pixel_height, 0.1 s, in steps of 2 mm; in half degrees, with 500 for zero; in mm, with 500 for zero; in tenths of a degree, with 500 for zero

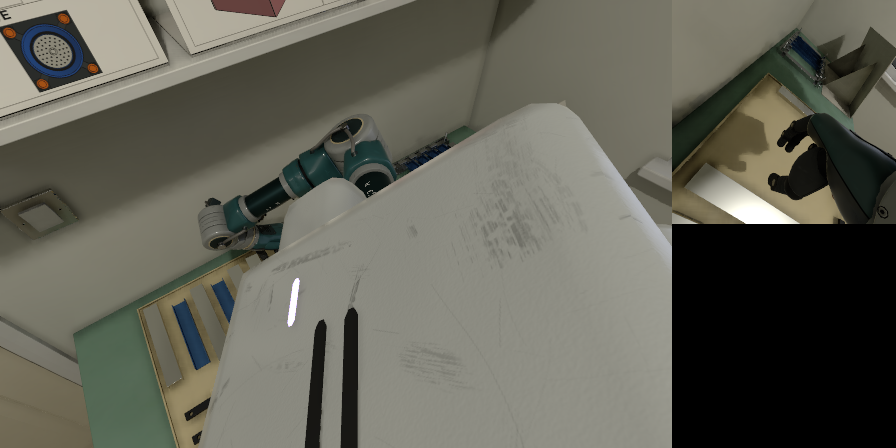R -197 722 526, 0 100 0, 83 0 56, 39, tips 15 20 125, 23 74 126, 6 74 125, -10 40 66, -21 39 59. Base. Camera 1649, -5 76 65, 100 7 0

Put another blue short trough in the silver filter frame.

R265264462500500500499t500500500i500499500m500500500r500500500l500500500 B500500500
